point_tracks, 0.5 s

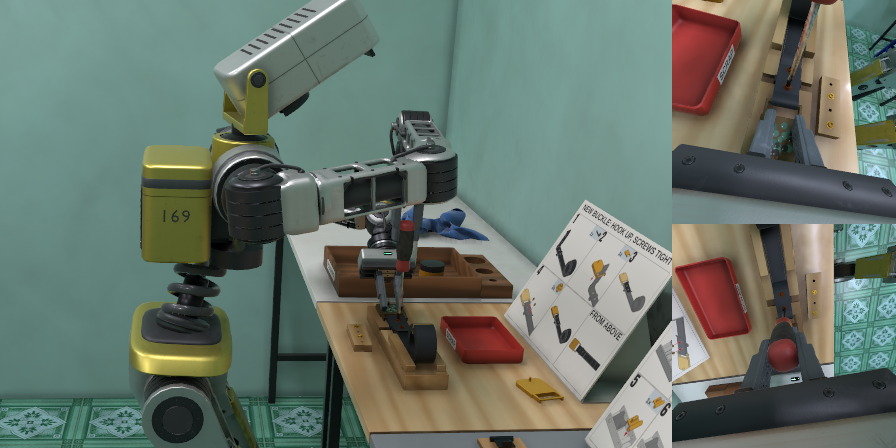R 134 19 1911, -6 96 27, -98 0 -22, 28. L 113 162 2011, 8 82 -56, -99 -1 -17, 22. Base. Camera 1528, 6 -96 -26
0: (409.5, 172.3, 1.878)
1: (416.5, 233.0, 1.916)
2: (392.4, 233.1, 1.905)
10: (384.1, 253.5, 2.079)
11: (380.6, 303.2, 2.008)
12: (400.8, 303.2, 2.014)
base: (0.000, 0.000, 0.000)

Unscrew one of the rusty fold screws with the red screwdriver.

0: (410.0, 173.1, 1.880)
1: (405.7, 231.3, 1.930)
2: (403.4, 236.5, 1.894)
10: (384.0, 255.5, 2.079)
11: (380.1, 305.4, 2.009)
12: (400.2, 305.5, 2.016)
